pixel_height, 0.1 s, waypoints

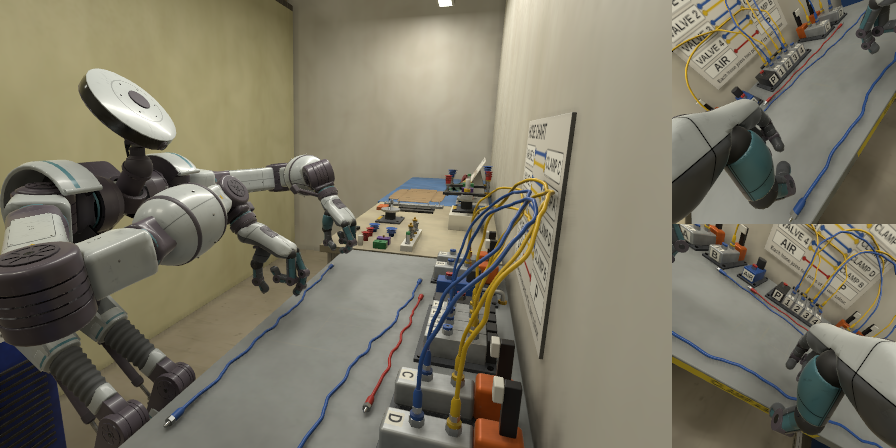R -127 374 931, 5 100 -1, 95 -5 -32, 40, tips 22 16 146, 22 100 147, 9 54 92. L 13 361 1208, -1 100 0, -72 -1 70, 8, tips 24 -38 133, 26 -78 135, 9 -54 93. Base. Camera 433, 0 22 98, 100 -1 0

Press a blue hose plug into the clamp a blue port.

R281290055500500500495t501505491i501496492m500500500 L338251072499500500501t500501500i500500500m500500500 B500500500
